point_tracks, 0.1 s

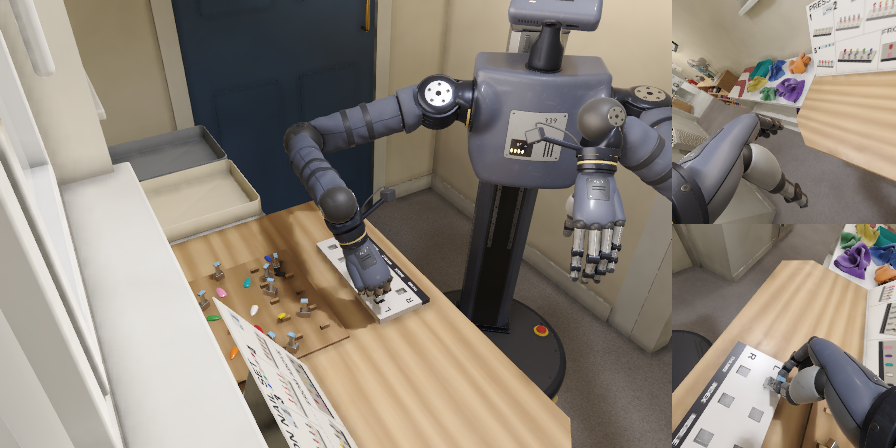R 91 133 1167, 12 53 84, 48 71 -52, 0, tips 16 37 125, 16 57 125, 7 45 63, -10 43 56, -22 42 51. L 401 47 929, 2 80 59, 18 -59 79, 96, tips 15 12 123, 21 -106 124, 4 -106 125, -13 -107 122, -28 -104 102. Base. Camera 873, -2 -80 -59
0: (374.2, 258.7, 1.066)
1: (375.2, 282.0, 1.172)
2: (380.1, 289.2, 1.162)
3: (0.016, 0.037, 0.125)
4: (0.016, 0.057, 0.125)
5: (0.007, 0.045, 0.063)
6: (-0.010, 0.043, 0.056)
7: (-0.022, 0.042, 0.051)
10: (590.5, 191.4, 0.858)
11: (567.1, 230.5, 0.975)
12: (578.0, 273.6, 0.883)
13: (0.015, 0.012, 0.123)
14: (0.021, -0.106, 0.124)
15: (0.004, -0.106, 0.125)
16: (-0.013, -0.107, 0.122)
17: (-0.028, -0.104, 0.102)
base: (0.000, 0.000, 0.000)

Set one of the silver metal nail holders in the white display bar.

0: (372.8, 261.4, 1.069)
1: (374.2, 284.3, 1.175)
2: (379.2, 291.4, 1.164)
3: (0.018, 0.049, 0.121)
4: (0.018, 0.047, 0.121)
6: (-0.010, 0.044, 0.055)
10: (590.3, 191.4, 0.858)
11: (567.0, 230.5, 0.975)
12: (577.9, 273.6, 0.883)
